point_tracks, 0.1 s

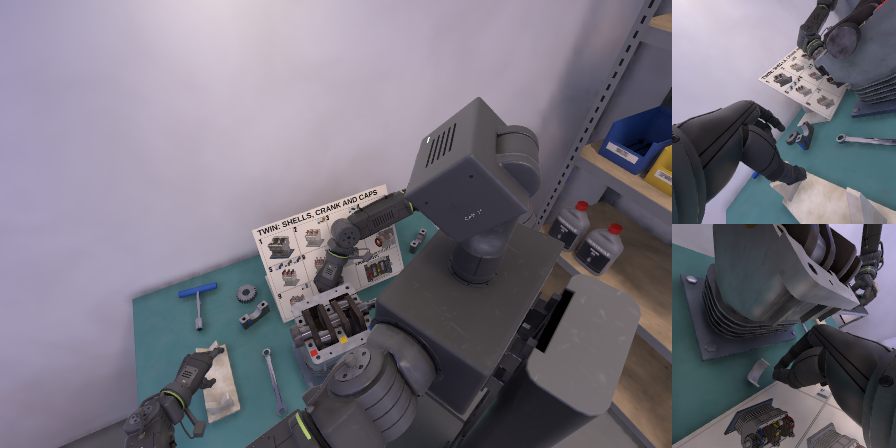R -13 210 1054, 1 68 74, -52 63 -57, 0, tips 12 33 105, 14 41 105, 5 37 54, -9 36 48, -18 35 44. L -285 338 866, 18 25 95, -22 95 -21, 39, tips 12 -4 104, 13 -74 106, 5 -37 62, -8 -33 55, -18 -33 50. Base. Camera 976, -4 -70 -72
0: (329.5, 271.2, 0.966)
1: (332.2, 292.5, 1.060)
2: (328.6, 297.7, 1.048)
3: (0.012, 0.033, 0.105)
4: (0.014, 0.041, 0.105)
5: (0.005, 0.037, 0.054)
6: (-0.009, 0.036, 0.048)
7: (-0.018, 0.035, 0.044)
10: (187.4, 371.5, 0.752)
11: (212.2, 377.6, 0.859)
12: (219.4, 351.9, 0.872)
13: (0.012, -0.004, 0.104)
14: (0.013, -0.074, 0.106)
15: (0.005, -0.037, 0.062)
16: (-0.008, -0.033, 0.055)
17: (-0.018, -0.033, 0.050)
base: (0.000, 0.000, 0.000)

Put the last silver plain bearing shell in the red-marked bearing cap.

0: (329.5, 272.9, 0.969)
1: (332.9, 293.1, 1.065)
2: (327.9, 300.4, 1.049)
3: (0.013, 0.019, 0.105)
4: (0.013, 0.059, 0.106)
5: (0.005, 0.037, 0.058)
6: (-0.009, 0.035, 0.051)
7: (-0.017, 0.034, 0.047)
10: (187.4, 371.5, 0.752)
11: (212.1, 377.5, 0.859)
12: (219.3, 352.0, 0.872)
13: (0.013, -0.004, 0.105)
14: (0.013, -0.075, 0.106)
17: (-0.017, -0.033, 0.049)
